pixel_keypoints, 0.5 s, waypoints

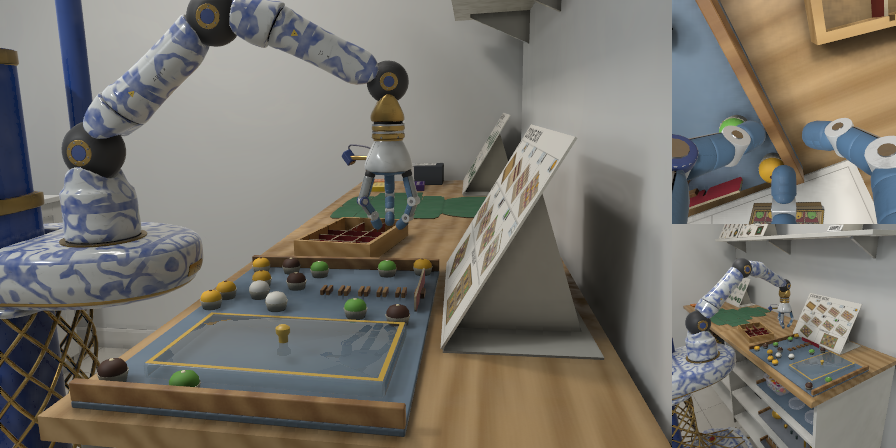R 99 -7 1110, 3 98 20, 92 -11 39, 30, tips 0 -23 146, 20 12 147, -20 11 147. Base. Camera 307, -4 -98 -19

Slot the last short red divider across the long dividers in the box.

R581425337566537353598537326t500500500i500500500m500500500 B500500500
